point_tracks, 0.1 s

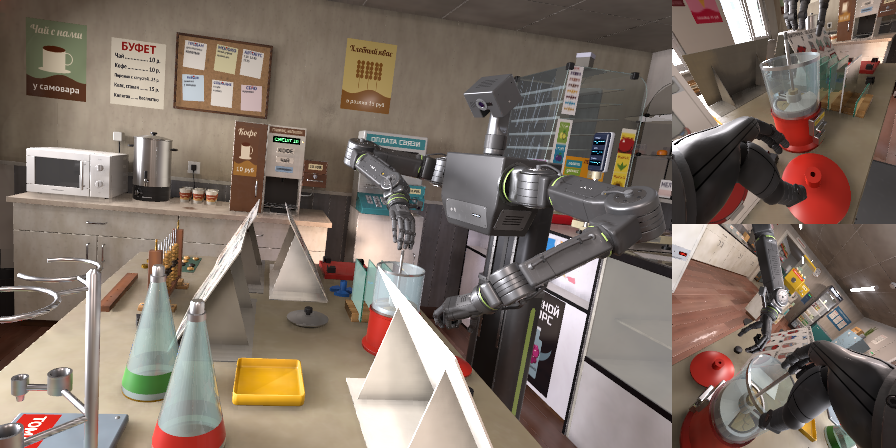R 184 58 1214, -12 99 -10, 17 -8 -98, 62, tips 13 4 105, 18 78 105, 3 79 105, -11 79 102, -22 70 93. L 281 236 1049, 8 79 61, 93 17 -34, 50, tips 12 -8 105, 20 -70 105, 5 -70 105, -9 -34 55, -18 -33 50. Base. Camera 508, 11 -98 -17
0: (407.6, 200.9, 1.226)
1: (398.2, 245.1, 1.255)
2: (408.0, 244.2, 1.174)
3: (0.013, 0.004, 0.105)
4: (0.018, 0.078, 0.105)
5: (0.003, 0.079, 0.105)
6: (-0.011, 0.079, 0.102)
7: (-0.022, 0.070, 0.093)
10: (459.9, 287.8, 0.976)
11: (470.7, 327.7, 1.037)
12: (440.3, 320.4, 1.061)
13: (0.012, -0.008, 0.105)
14: (0.020, -0.070, 0.105)
15: (0.005, -0.070, 0.105)
16: (-0.009, -0.034, 0.055)
17: (-0.018, -0.033, 0.050)
base: (0.000, 0.000, 0.000)

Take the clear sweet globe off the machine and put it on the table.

0: (405.7, 214.9, 1.233)
1: (397.6, 258.5, 1.252)
2: (404.9, 258.5, 1.190)
3: (0.013, 0.016, 0.105)
4: (0.018, 0.067, 0.105)
5: (0.003, 0.067, 0.105)
6: (-0.011, 0.067, 0.102)
7: (-0.023, 0.065, 0.092)
10: (459.9, 287.8, 0.976)
11: (470.7, 327.6, 1.037)
12: (440.2, 320.4, 1.061)
15: (0.005, -0.071, 0.105)
17: (-0.018, -0.033, 0.049)
